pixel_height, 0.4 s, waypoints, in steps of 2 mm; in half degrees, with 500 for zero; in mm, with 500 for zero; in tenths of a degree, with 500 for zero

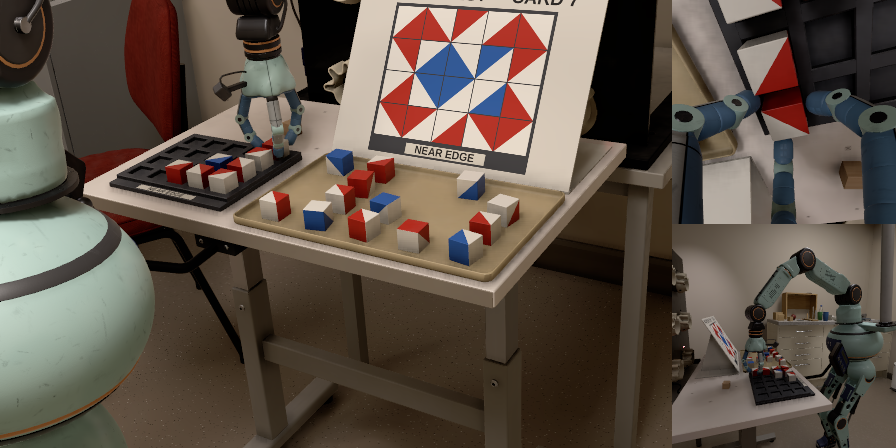R -154 550 1410, 0 100 0, -21 0 98, 42, tips 0 -30 147, 25 14 147, -25 14 147. Base. Camera 1312, -4 45 89, 100 9 0

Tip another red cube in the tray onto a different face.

R274135386500500500503t500499500i502501500m498502499 B500500500
